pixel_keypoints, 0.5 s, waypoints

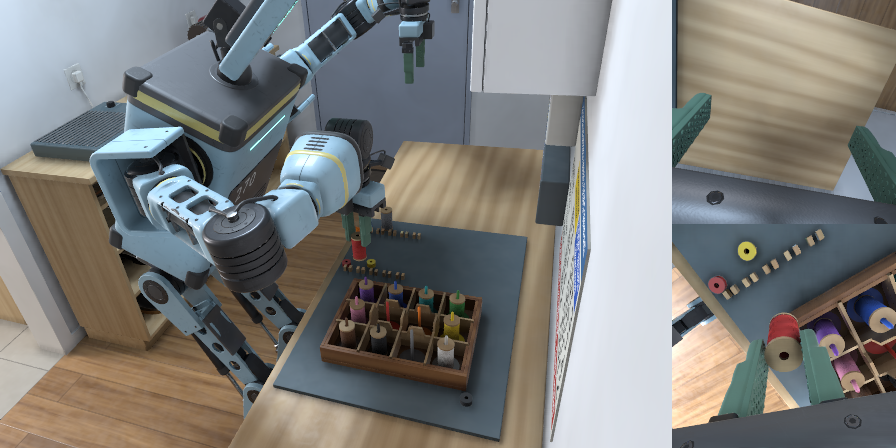R 43 25 1073, 10 83 54, 78 27 -56, 27. L 192 -376 1342, 9 83 55, 33 -55 77, 110. Base. Camera 751, -9 -83 -55

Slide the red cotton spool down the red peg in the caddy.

R545489374537574375559578388 L577193500583256500571283500 B500500500
